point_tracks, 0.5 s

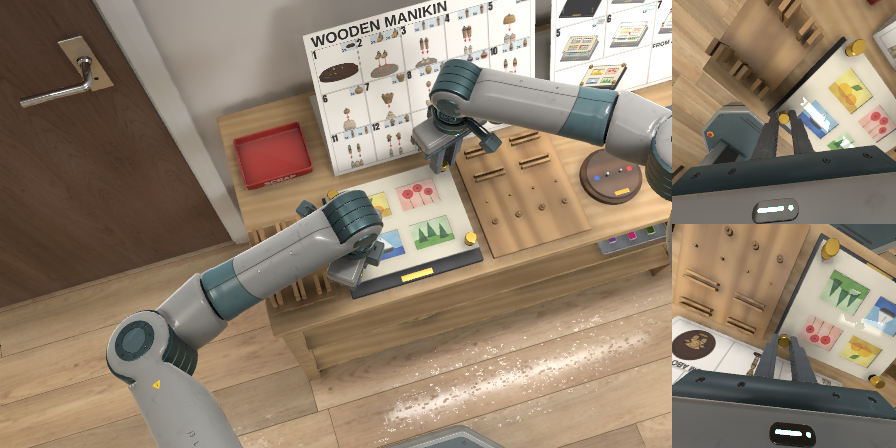R 201 -117 1283, 6 35 93, -84 53 -15, 21. L 38 84 1217, 6 34 94, 36 -88 30, 21. Base. Camera 1233, -5 -35 -94
0: (447.7, 130.7, 1.171)
1: (450.2, 155.6, 1.286)
2: (432.6, 166.7, 1.280)
10: (354.4, 249.0, 1.104)
11: (360.2, 259.6, 1.223)
12: (352.3, 280.1, 1.211)
base: (0.000, 0.000, 0.000)

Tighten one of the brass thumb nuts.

0: (447.4, 131.3, 1.172)
1: (445.4, 164.5, 1.282)
2: (436.8, 158.7, 1.287)
10: (354.1, 248.6, 1.106)
11: (361.6, 270.1, 1.217)
12: (350.5, 269.8, 1.218)
base: (0.000, 0.000, 0.001)
